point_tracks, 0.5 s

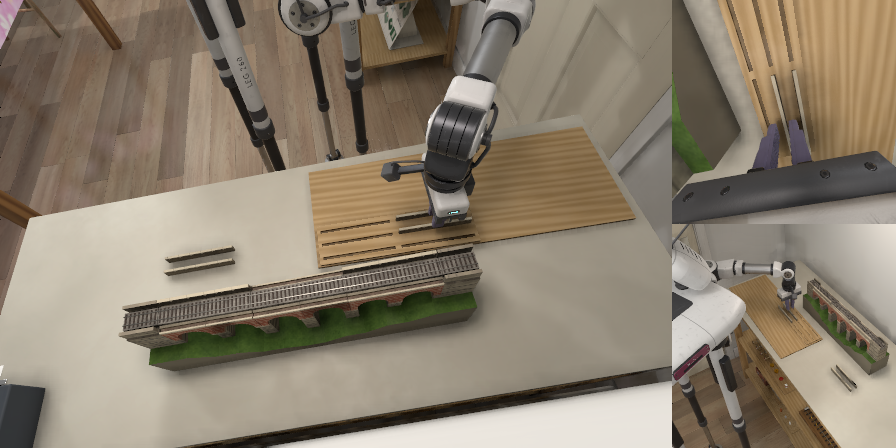R 184 -15 685, 12 48 87, -12 -86 49, 15. Base. Camera 670, -12 -47 -87
0: (444.2, 176.3, 0.581)
1: (437.9, 223.0, 0.677)
2: (433.1, 206.6, 0.694)
base: (0.000, 0.000, 0.000)

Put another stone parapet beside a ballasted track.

0: (443.4, 179.3, 0.588)
1: (437.4, 225.1, 0.684)
2: (432.6, 208.9, 0.701)
